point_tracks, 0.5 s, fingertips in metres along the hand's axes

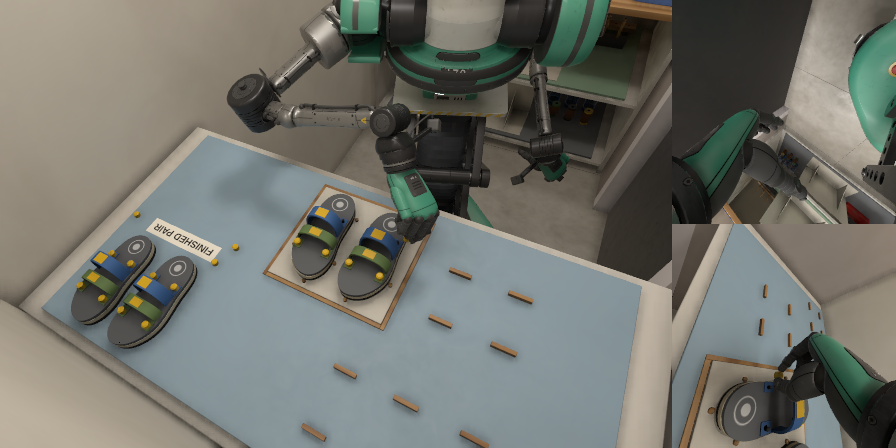R 141 19 791, -13 70 70, 58 63 -52, 2, tips 15 35 125, 16 59 126, 6 44 68, -10 42 60, -21 41 54. L 588 -174 1208, 1 -29 96, -78 -60 -17, 96, tips 15 12 123, 21 -106 124, 4 -106 125, -13 -107 122, -28 -104 102. Base. Camera 1596, -10 -57 -81
0: (425.6, 185.4, 0.706)
1: (404.0, 229.2, 0.796)
2: (411.7, 236.5, 0.785)
3 thumb: (0.015, 0.035, 0.125)
4 index: (0.016, 0.059, 0.126)
5 middle: (0.006, 0.044, 0.068)
6 ring: (-0.010, 0.042, 0.060)
7 little: (-0.021, 0.041, 0.054)
10: (554.7, 171.1, 1.093)
11: (520.7, 151.6, 1.198)
12: (548.0, 176.3, 1.218)
13 thumb: (0.015, 0.012, 0.123)
14 index: (0.021, -0.106, 0.124)
15 middle: (0.004, -0.106, 0.125)
16 ring: (-0.013, -0.107, 0.122)
17 little: (-0.028, -0.104, 0.102)
base: (0.000, 0.000, 0.000)

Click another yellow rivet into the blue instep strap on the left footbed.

0: (411.1, 184.0, 0.724)
1: (394.8, 230.5, 0.808)
2: (403.5, 235.4, 0.800)
3 thumb: (0.015, 0.039, 0.124)
4 index: (0.017, 0.055, 0.124)
5 middle: (0.006, 0.044, 0.067)
10: (554.7, 171.0, 1.093)
11: (520.7, 151.6, 1.198)
12: (548.0, 176.3, 1.218)
